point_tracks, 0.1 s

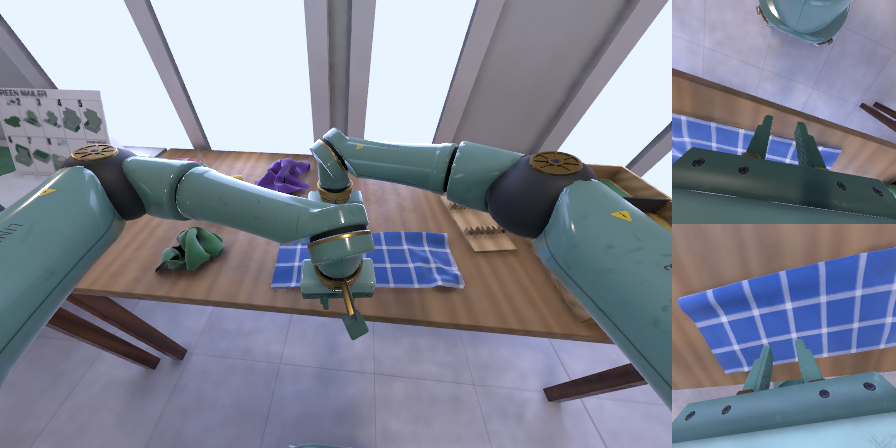R -2 35 544, 0 76 65, 100 -2 2, 32. L 2 149 432, 0 65 76, -100 2 -2, 32. Base. Head 5 45. Camera 494, 0 -71 -71
0: (334.1, 195.6, 0.466)
1: (323.5, 237.7, 0.544)
2: (345.2, 237.1, 0.545)
10: (336.8, 270.2, 0.341)
11: (322.6, 301.7, 0.432)
12: (349.8, 301.0, 0.433)
base: (0.000, 0.000, 0.000)
head: (0.085, 0.787)

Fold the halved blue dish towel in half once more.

0: (333.8, 195.6, 0.466)
1: (323.4, 237.6, 0.544)
2: (345.0, 237.1, 0.545)
10: (336.4, 270.0, 0.342)
11: (322.4, 301.5, 0.432)
12: (349.6, 300.9, 0.433)
base: (0.015, 0.031, 0.001)
head: (0.087, 0.788)
